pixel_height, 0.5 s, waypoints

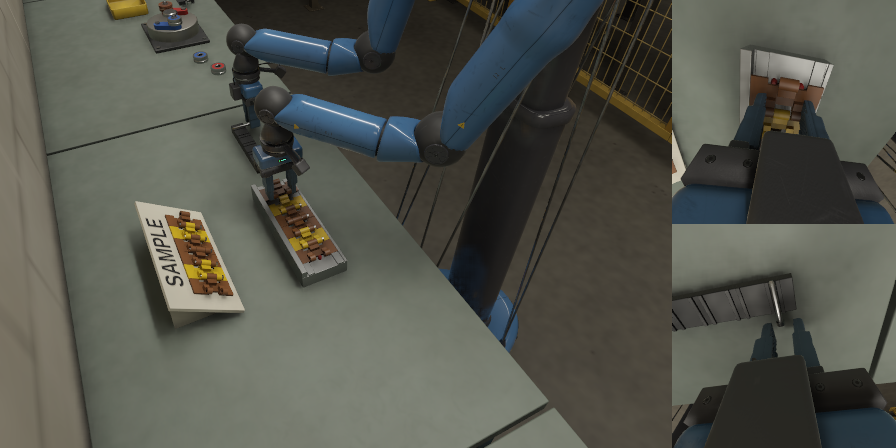R -224 763 1146, 0 100 -1, -45 0 89, 24. L -122 739 836, -3 100 6, 89 -1 45, 43. Base. Camera 797, 0 71 70, 100 0 0

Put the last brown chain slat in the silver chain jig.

R252120032501500499500 L281193049500500501490 B500500500
